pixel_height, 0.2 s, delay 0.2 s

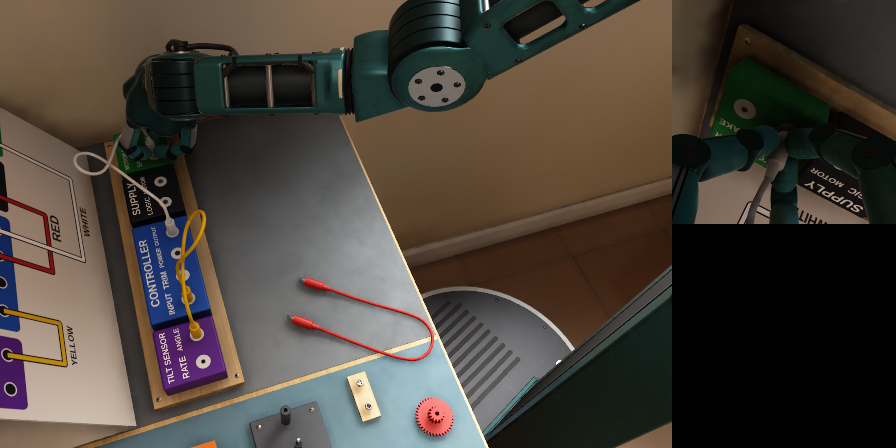R -216 697 542, -29 95 5, 25 13 -96, 6, tips 0 -13 151, 8 5 148, -10 6 151. Base. Camera 757, 5 85 52, 100 -6 0

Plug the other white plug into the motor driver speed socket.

R154152047500500500503t500520488i479488485m525485481 B500500500
